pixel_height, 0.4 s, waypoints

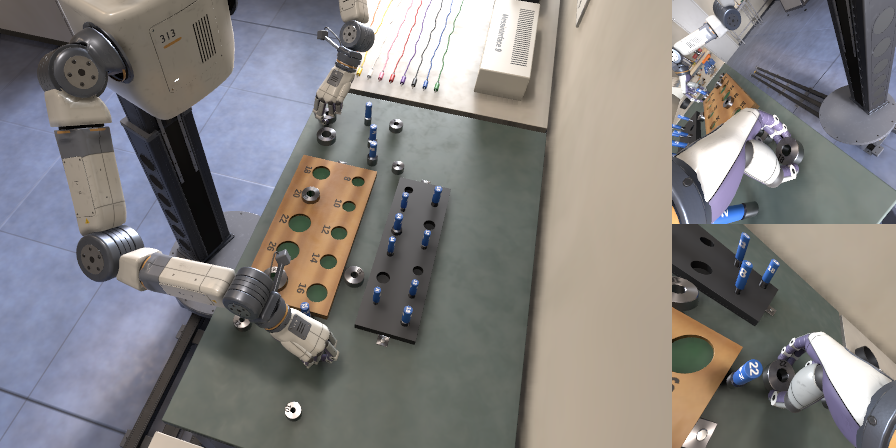R -51 989 389, 0 100 0, 94 0 -35, 46, tips 15 15 124, 24 76 125, 6 77 125, -10 40 63, -21 39 57. L -22 989 1075, 0 100 0, 61 0 79, 38, tips 15 -20 124, 24 -73 125, 6 -72 125, -10 -40 63, -21 -39 57. Camera 1009, 0 82 58, 100 0 0

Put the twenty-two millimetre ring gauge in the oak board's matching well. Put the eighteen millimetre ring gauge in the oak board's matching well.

R310332070500500500485t501521496i499488498m500490498r500500496l500500498 L328107060500498500485t501486497i499508498m500506499r500500495l500499496
